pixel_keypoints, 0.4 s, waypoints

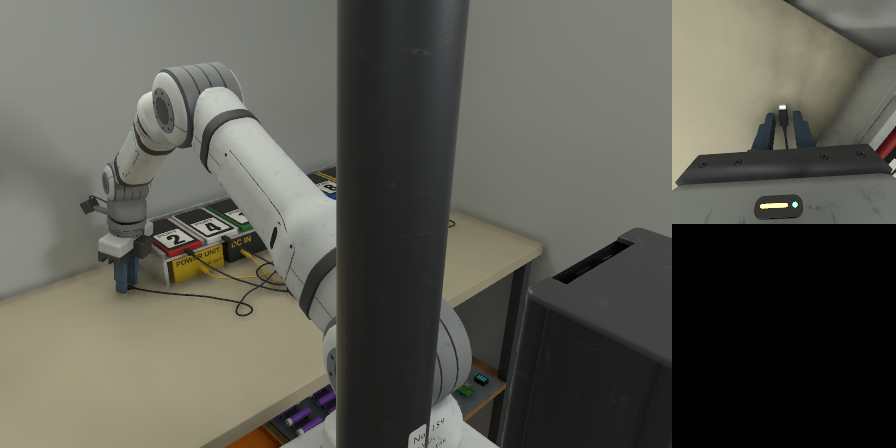R -417 117 1124, -17 87 46, 28 -41 87, 24. Base. Camera 600, 0 -90 -43

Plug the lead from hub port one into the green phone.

R292507500289589509295582491 B500500500
